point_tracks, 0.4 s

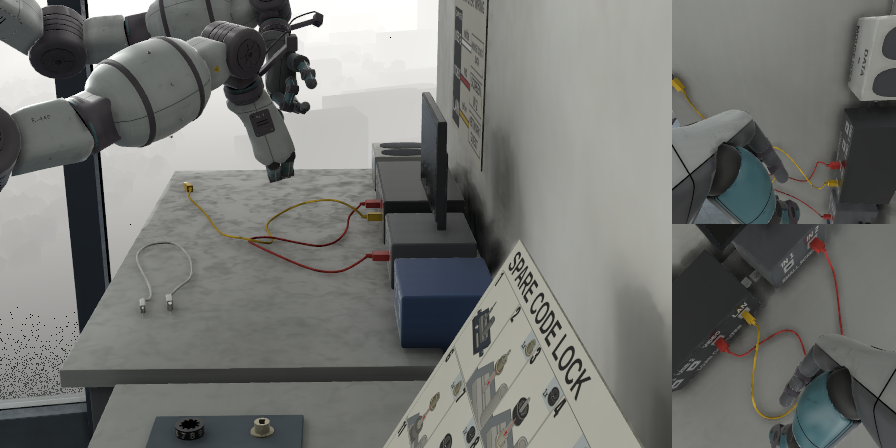R -104 -115 1729, 1 29 96, 34 90 -28, 11, tips 21 36 153, 23 81 155, 8 54 93. L -58 -254 1902, 43 44 -79, 30 -89 -33, 13, tips 21 -35 153, 23 -81 155, 8 -55 93. Base. Camera 556, -1 -95 -31
0: (271.6, 132.4, 1.614)
1: (273.5, 150.4, 1.734)
2: (279.1, 165.9, 1.725)
3: (0.021, 0.036, 0.153)
4: (0.023, 0.081, 0.155)
5: (0.008, 0.054, 0.093)
10: (281.4, 73.4, 1.997)
11: (307.7, 85.0, 1.897)
12: (302.8, 100.7, 1.908)
13: (0.021, -0.035, 0.153)
14: (0.023, -0.081, 0.155)
15: (0.008, -0.055, 0.093)
base: (0.000, 0.000, 0.000)

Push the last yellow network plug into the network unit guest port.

0: (260.5, 122.0, 1.655)
1: (255.2, 147.2, 1.770)
2: (265.1, 160.3, 1.761)
10: (281.3, 73.3, 1.997)
11: (307.7, 84.9, 1.897)
12: (302.8, 100.5, 1.907)
13: (0.021, -0.034, 0.154)
14: (0.023, -0.082, 0.155)
